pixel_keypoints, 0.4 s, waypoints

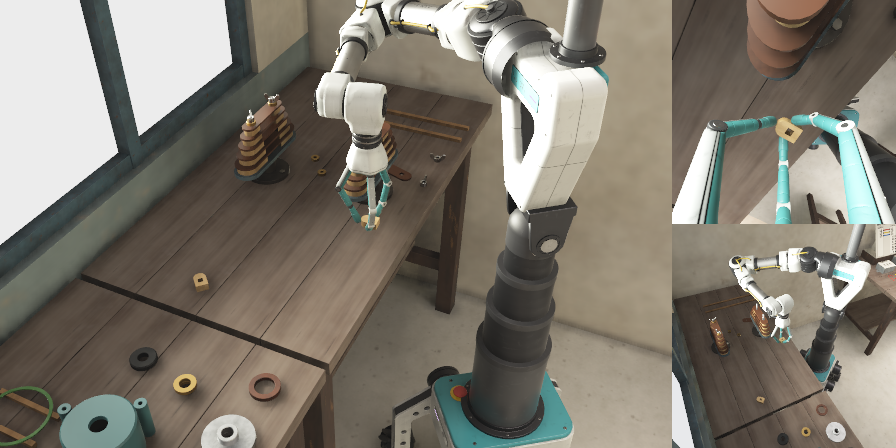R 68 -8 1596, 3 78 63, 94 20 -29, 26, tips 0 -19 199, 18 9 199, -17 9 199. Base. Camera 1051, -3 -78 -63

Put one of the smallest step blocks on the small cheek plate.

R530423498523489497537492500t500502499i494497498m506497498
